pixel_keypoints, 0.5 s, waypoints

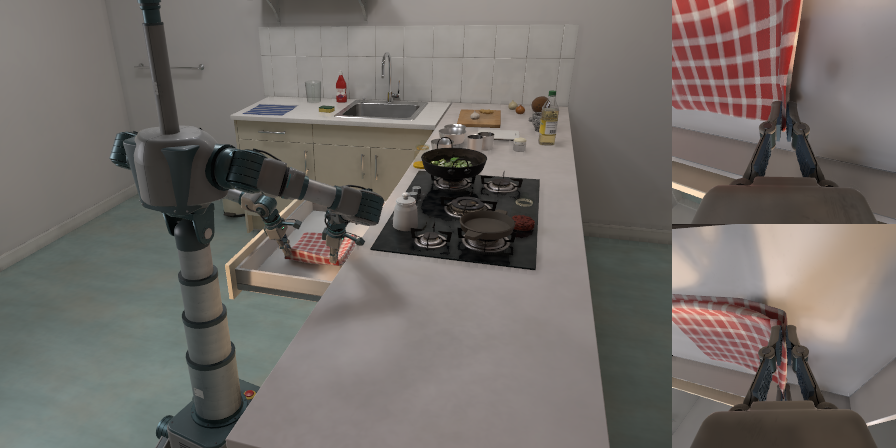R -8 125 2046, -7 74 67, -32 62 -72, 4. L -184 103 2116, 32 78 54, -30 63 -72, 4. Base. Camera 1792, -4 -91 -42

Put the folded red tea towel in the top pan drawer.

R495535485493570482492573486 L434521486445561486446557482 B500500500
